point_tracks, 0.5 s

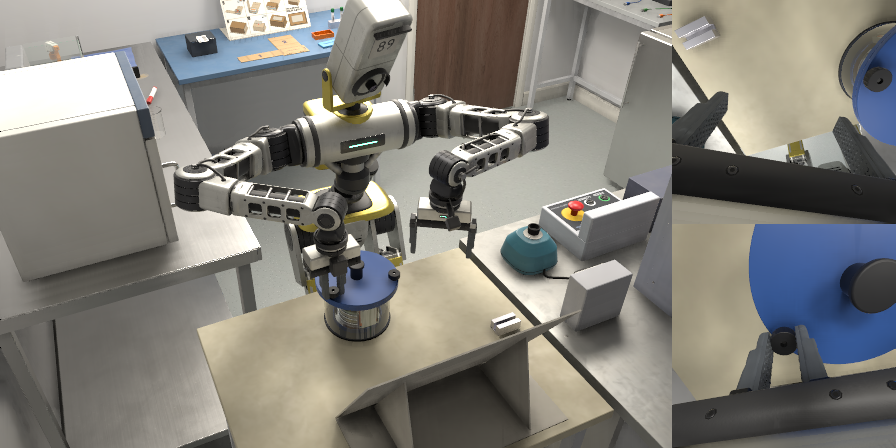R -6 143 1343, 3 80 60, 91 -26 31, 24. L 232 56 1382, 3 80 59, -98 -8 16, 110. Base. Camera 1061, -3 -80 -59
0: (330.3, 245.8, 1.272)
1: (322.7, 292.4, 1.336)
2: (341.5, 286.3, 1.350)
10: (443.9, 203.7, 1.311)
11: (410.4, 245.6, 1.393)
12: (469.7, 250.9, 1.372)
base: (0.000, 0.000, 0.000)

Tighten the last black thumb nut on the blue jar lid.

0: (330.2, 245.8, 1.272)
1: (325.4, 285.3, 1.355)
2: (339.2, 293.5, 1.332)
10: (443.9, 203.9, 1.311)
11: (410.5, 245.8, 1.393)
12: (469.8, 251.1, 1.372)
